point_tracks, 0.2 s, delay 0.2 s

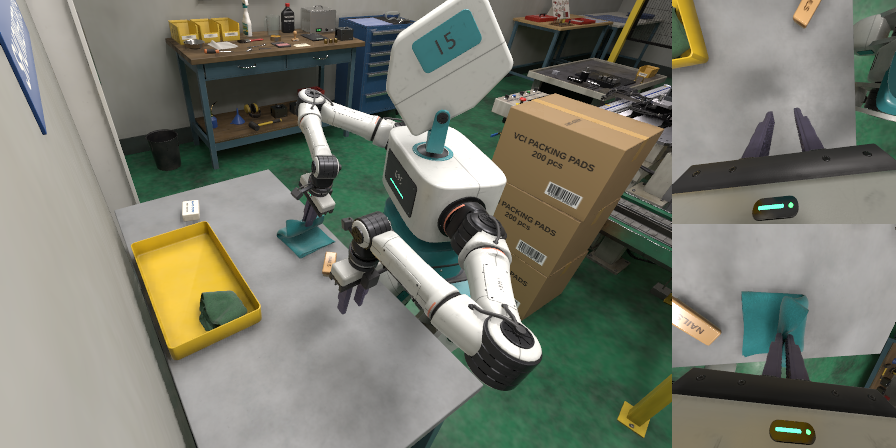R -91 -10 1194, -25 55 80, -51 -77 38, 7. L 35 192 894, -13 70 70, 83 -31 46, 38. Base. Camera 1636, 6 -78 -62
0: (314.2, 197.5, 1.098)
1: (308.7, 223.3, 1.189)
2: (304.7, 216.8, 1.199)
10: (358.1, 272.4, 0.810)
11: (359.0, 297.8, 0.908)
12: (339.6, 307.5, 0.881)
base: (0.000, 0.000, 0.000)

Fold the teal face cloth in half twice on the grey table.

0: (321.0, 213.2, 1.100)
1: (314.8, 237.4, 1.191)
2: (311.2, 231.5, 1.200)
10: (358.0, 272.4, 0.810)
11: (358.9, 297.8, 0.908)
12: (339.5, 307.4, 0.881)
